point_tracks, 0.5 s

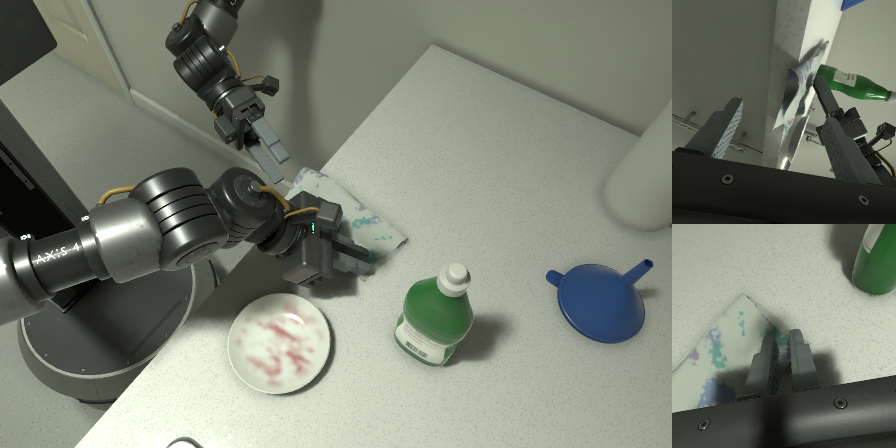R 32 50 701, 73 33 61, 6 85 -53, 13. L -92 -93 799, 60 80 -10, 21 -28 -94, 77. Camera 651, 1 -51 -86
0: (291.1, 231.9, 0.628)
1: (356.9, 248.8, 0.709)
2: (358.8, 269.5, 0.692)
10: (233.8, 106.5, 0.812)
11: (280.2, 152.1, 0.754)
12: (274.3, 175.6, 0.844)

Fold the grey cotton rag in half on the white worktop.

0: (291.7, 227.5, 0.641)
1: (355.8, 240.1, 0.726)
2: (358.4, 270.5, 0.700)
10: (233.7, 106.4, 0.811)
11: (280.1, 152.0, 0.754)
12: (274.2, 175.5, 0.844)
